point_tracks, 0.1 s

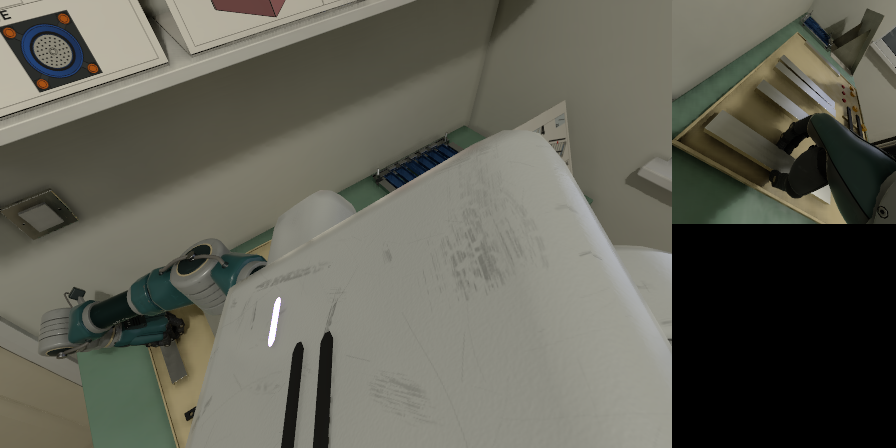R -402 266 831, 7 65 76, 84 -45 31, 29, tips 15 24 124, 23 69 125, 7 69 126, -10 40 61, -21 40 55. Base. Camera 1649, -7 -65 -76
0: (139.0, 312.9, 0.740)
1: (153.4, 342.0, 0.824)
2: (174.1, 330.4, 0.839)
3: (0.015, 0.024, 0.124)
4: (0.023, 0.069, 0.125)
5: (0.007, 0.069, 0.126)
6: (-0.010, 0.040, 0.061)
7: (-0.021, 0.040, 0.055)
base: (0.000, 0.000, 0.000)

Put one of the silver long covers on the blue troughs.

0: (136.7, 305.6, 0.728)
1: (154.7, 334.1, 0.814)
2: (169.5, 326.0, 0.825)
3: (0.016, 0.039, 0.121)
4: (0.022, 0.062, 0.124)
5: (0.006, 0.061, 0.123)
6: (-0.010, 0.040, 0.059)
7: (-0.021, 0.040, 0.053)
